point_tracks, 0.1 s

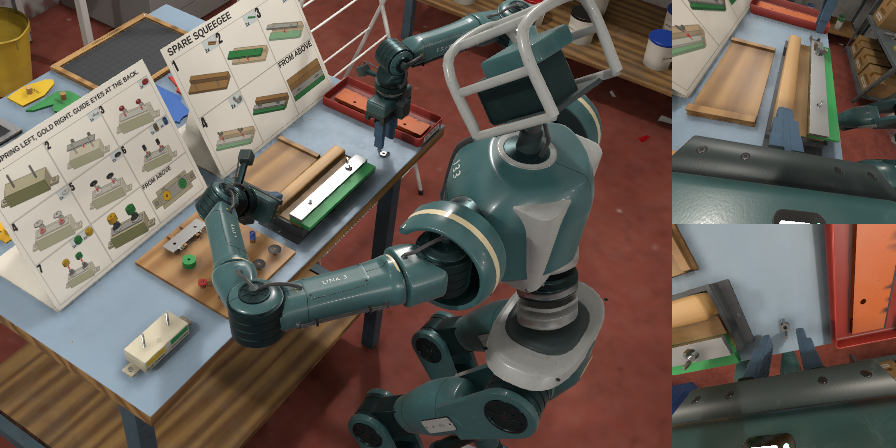R 108 -190 1899, -5 72 69, 58 -54 61, 34. L -122 -53 1725, 44 -8 90, 83 43 -36, 0. Base. Camera 1227, 5 -72 -69
0: (388.9, 91.8, 1.817)
1: (377.1, 142.7, 1.883)
2: (390.3, 131.0, 1.916)
10: (242.4, 199.9, 1.618)
11: (278.3, 198.8, 1.722)
12: (270.3, 194.6, 1.729)
base: (0.000, 0.000, 0.000)

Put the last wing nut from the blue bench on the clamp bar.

0: (388.7, 97.4, 1.828)
1: (377.1, 147.8, 1.894)
2: (390.2, 135.8, 1.927)
10: (242.6, 200.2, 1.619)
11: (278.4, 199.4, 1.723)
12: (270.4, 195.2, 1.730)
